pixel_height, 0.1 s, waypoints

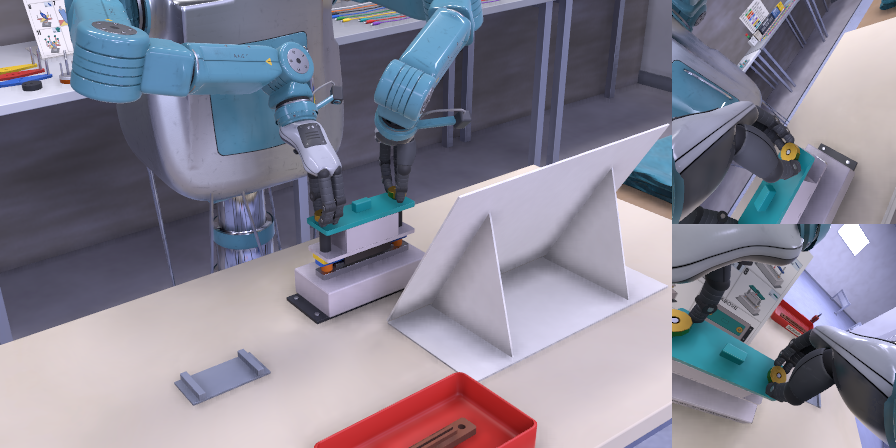R -36 553 1164, 0 100 0, 37 0 -93, 26, tips 16 24 124, 24 65 125, 6 65 125. L 79 553 1247, 0 100 1, 19 0 -98, 25, tips 13 -24 124, 24 -64 126, 6 -64 125. Base. Camera 713, -1 44 90, 100 3 0

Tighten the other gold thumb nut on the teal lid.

R323211160500499500504t499498500i500503500m500503500 L396187159500499500504t500503500i500497500m501497500 B500500500
